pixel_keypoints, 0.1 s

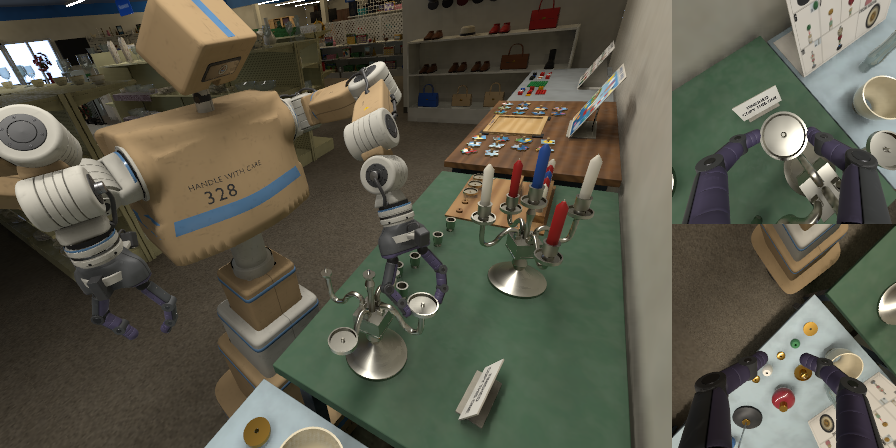R -300 167 517, 13 84 53, 98 -18 5, 36, tips 0 -27 146, 0 26 146. L 151 138 573, 29 96 5, -93 29 -24, 47, tips 0 32 146, 0 -32 146. Base. Camera 637, -12 -84 -53

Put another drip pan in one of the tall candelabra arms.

R276568500295659500330649500i500501500 L565519500570623503597607497t500501500i500499500 B500500500
